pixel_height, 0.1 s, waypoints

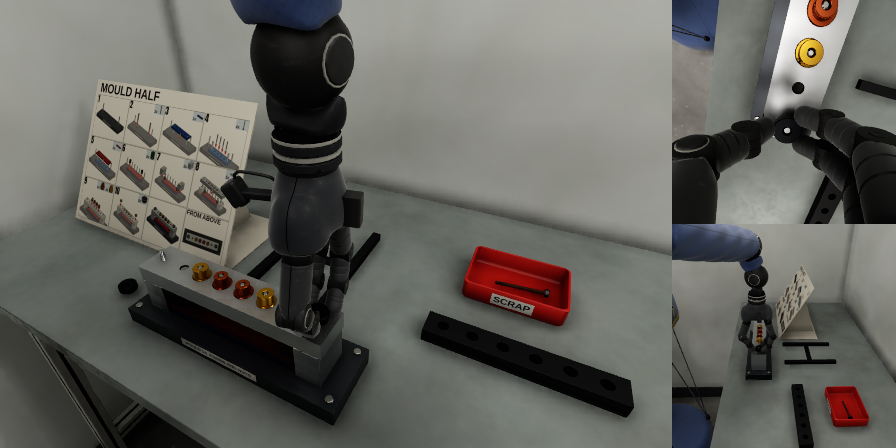R -25 311 307, 0 100 0, 29 0 96, 16, tips 0 -20 176, 15 19 178, -15 19 177. Base. Camera 435, 0 54 84, 100 1 0

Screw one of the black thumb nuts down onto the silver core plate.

R314306128500519500486t500499500i500501500m500501500 B500500500
